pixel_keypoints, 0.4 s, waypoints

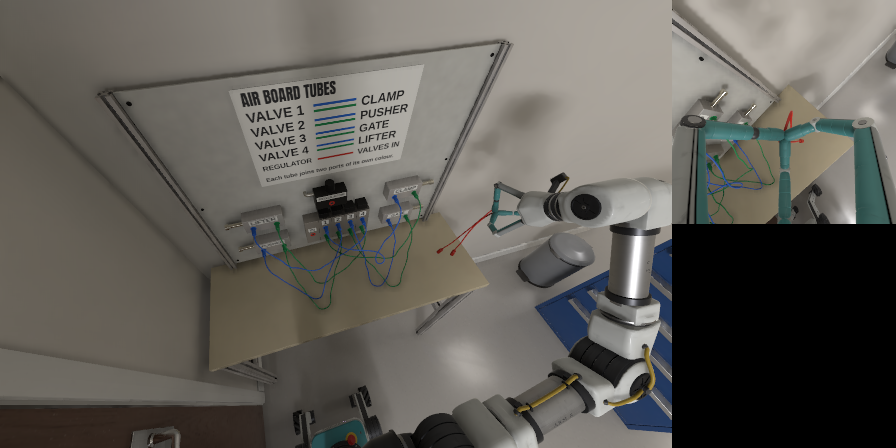R 452 -32 719, -6 1 100, 46 89 2, 0, tips 0 -6 168, 5 4 168, -4 4 168. Base. Head -16 53. Camera 865, -1 -59 -80

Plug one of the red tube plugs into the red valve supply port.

R685478500t500507496i492495496m506495495 B500501500 E500500
